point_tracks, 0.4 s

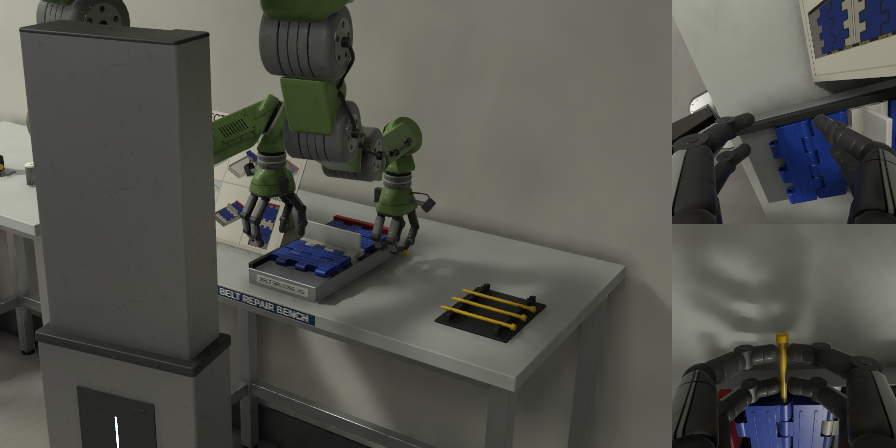R 128 58 2001, -1 94 35, -56 28 -78, 6, tips 18 -12 130, 18 10 131, -18 10 131, -18 -11 131. L -133 20 1946, -1 93 36, 77 -22 60, 60, tips 18 38 146, 18 -38 147, -18 -44 147, -18 60 147. Base. Camera 795, 1 -94 -35
0: (395.9, 197.6, 1.959)
1: (396.8, 248.1, 2.011)
2: (390.7, 251.7, 1.991)
3: (0.018, -0.012, 0.130)
4: (0.018, 0.010, 0.131)
5: (-0.018, 0.010, 0.131)
6: (-0.018, -0.011, 0.131)
10: (271.3, 178.2, 1.903)
11: (287.1, 228.2, 1.970)
12: (256.5, 236.6, 1.922)
13: (0.018, 0.038, 0.146)
14: (0.018, -0.038, 0.147)
15: (-0.018, -0.044, 0.147)
16: (-0.018, 0.060, 0.147)
base: (0.000, 0.000, 0.000)

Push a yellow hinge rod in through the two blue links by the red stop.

0: (395.8, 197.6, 1.959)
1: (398.7, 247.0, 2.017)
2: (388.9, 252.9, 1.985)
3: (0.018, -0.019, 0.130)
4: (0.018, 0.019, 0.131)
5: (-0.018, 0.019, 0.130)
6: (-0.018, -0.019, 0.131)
10: (271.4, 178.2, 1.903)
11: (287.1, 228.2, 1.969)
12: (256.6, 236.6, 1.922)
13: (0.018, 0.038, 0.147)
16: (-0.018, 0.061, 0.147)
